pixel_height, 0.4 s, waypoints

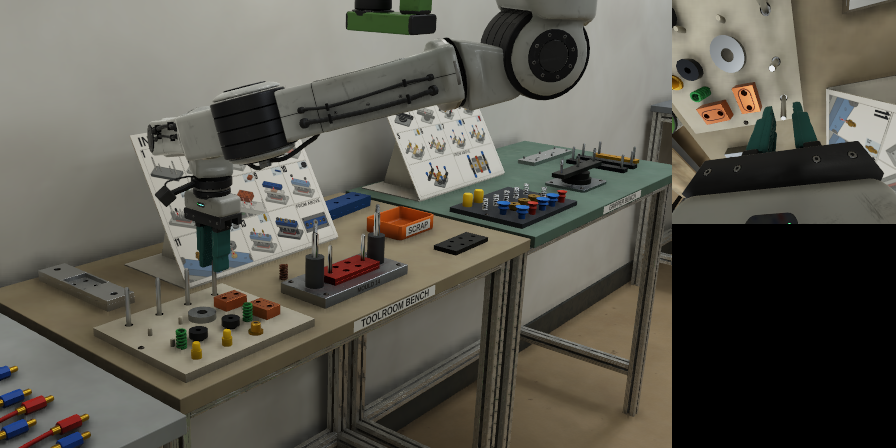R -203 495 1362, 0 100 0, -75 0 66, 26. Base. Camera 570, 1 30 96, 100 -2 0

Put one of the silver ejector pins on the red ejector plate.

R213264069500500500474 B500500500
